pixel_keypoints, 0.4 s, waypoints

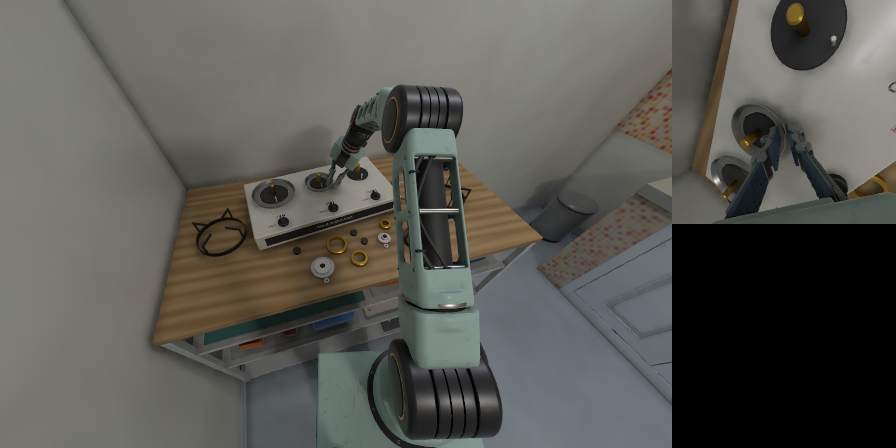R -13 -162 873, -34 49 80, 84 54 2, 15. Camera 1513, 0 -66 -75

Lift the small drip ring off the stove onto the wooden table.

R507405502493435502497439502
